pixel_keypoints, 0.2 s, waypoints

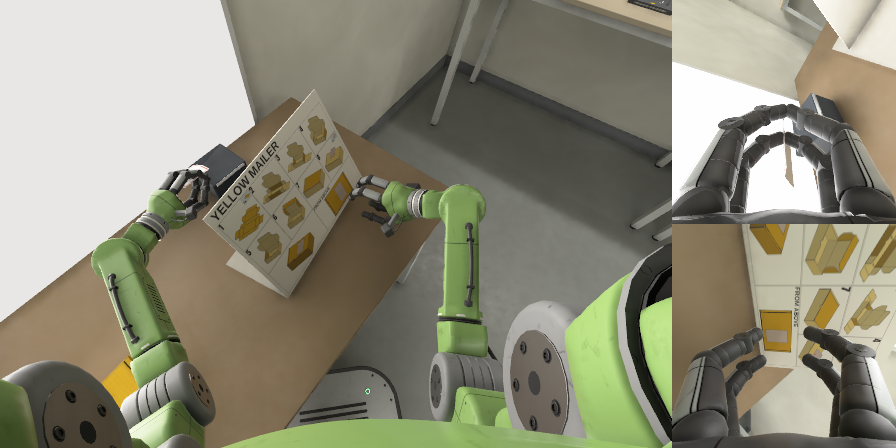R 67 -57 794, -66 -10 75, -54 -63 -56, 44, tips 18 -30 147, 18 30 146, -18 30 147, -18 -30 147. L -328 -111 783, 33 -71 63, 26 70 66, 0, tips 18 7 143, 18 -2 142, -18 -5 143, -18 5 143. Base. Camera 1534, 0 -50 -87

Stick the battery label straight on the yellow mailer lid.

R566467500532474497521451502t500500500i500500500m500500500r500500500 L318492480354444482350434481t500477485i500531476m500535473r500466473 B500500500
